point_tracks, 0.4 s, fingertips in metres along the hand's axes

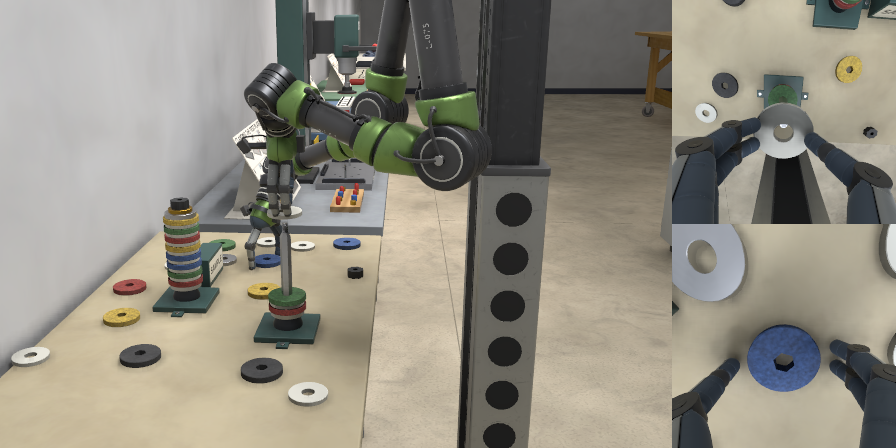R -178 86 1837, 1 96 29, 58 -25 78, 96, tips 0 -57 146, 12 56 147, -12 56 146. L -99 -40 1375, 2 95 30, 13 -30 94, 46, tips 0 30 145, 12 -33 147, -12 -33 147. Base. Camera 631, -1 -96 -29
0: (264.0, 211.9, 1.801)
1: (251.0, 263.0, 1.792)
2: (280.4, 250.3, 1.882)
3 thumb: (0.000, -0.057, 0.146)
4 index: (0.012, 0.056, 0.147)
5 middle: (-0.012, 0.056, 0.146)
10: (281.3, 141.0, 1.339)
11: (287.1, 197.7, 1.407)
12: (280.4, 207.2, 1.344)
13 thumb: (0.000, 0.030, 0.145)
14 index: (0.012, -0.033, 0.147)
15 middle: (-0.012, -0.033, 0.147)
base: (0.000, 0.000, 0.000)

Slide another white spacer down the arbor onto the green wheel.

0: (264.0, 212.1, 1.802)
1: (251.1, 263.2, 1.792)
2: (280.2, 250.8, 1.881)
3 thumb: (0.000, -0.056, 0.146)
4 index: (0.012, 0.053, 0.148)
10: (281.3, 147.4, 1.343)
11: (286.4, 204.6, 1.404)
12: (281.2, 212.2, 1.355)
13 thumb: (0.000, 0.019, 0.143)
14 index: (0.012, -0.023, 0.145)
15 middle: (-0.012, -0.024, 0.145)
